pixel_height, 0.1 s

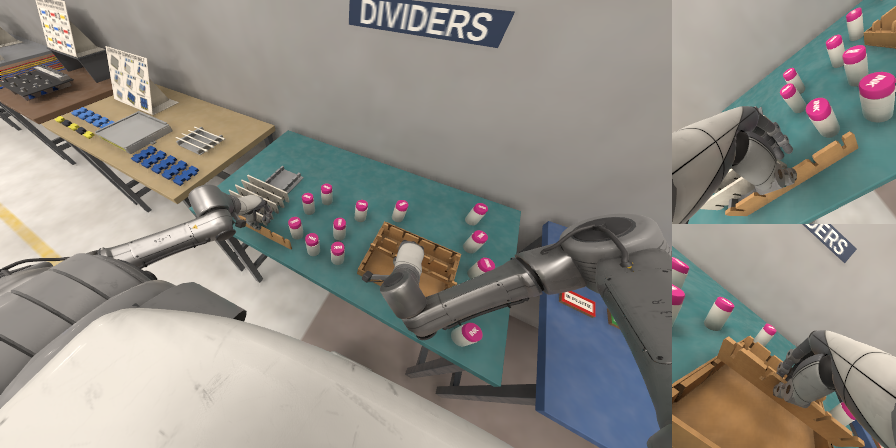R 210 635 330, 18 93 31, 40 -36 84, 1, tips 17 43 134, 25 61 135, 6 60 134, -11 44 71. L -262 640 477, 1 100 0, -48 0 -88, 22, tips 15 -32 134, 26 -69 135, 7 -69 135, -11 -43 71. Base. Camera 735, 0 81 59, 100 0 0

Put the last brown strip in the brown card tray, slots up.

R401259097500500500499t502512496i499494498m500495497r499500500 L261222095500500500499t500500500i500500500m500500500r500500499 B500500500
